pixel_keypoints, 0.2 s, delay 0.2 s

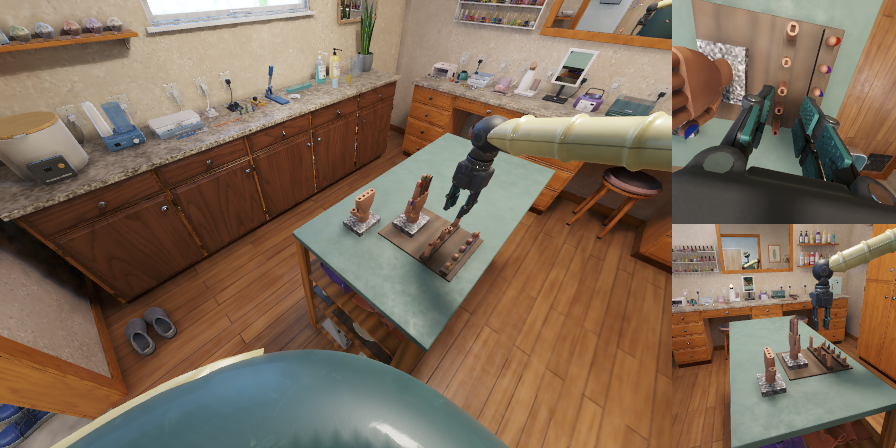R 375 -53 761, 0 70 71, 59 57 -57, 34. Base. Camera 684, 0 -70 -72

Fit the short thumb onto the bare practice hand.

R632435550610475542625487548 B500500500
